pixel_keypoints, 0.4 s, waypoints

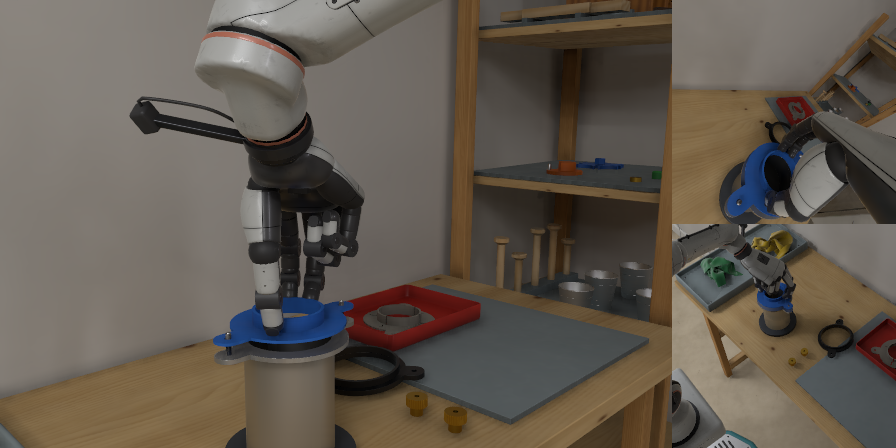R -53 85 738, 0 98 19, 25 -18 95, 70, tips 21 21 177, 34 113 178, 9 113 178, -15 61 79, -31 60 72. Base. Camera 404, 0 -98 -18

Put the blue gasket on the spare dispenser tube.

R449460501440638511461607492t501523497i499489499m500489498r500500500l501500500 B500500500
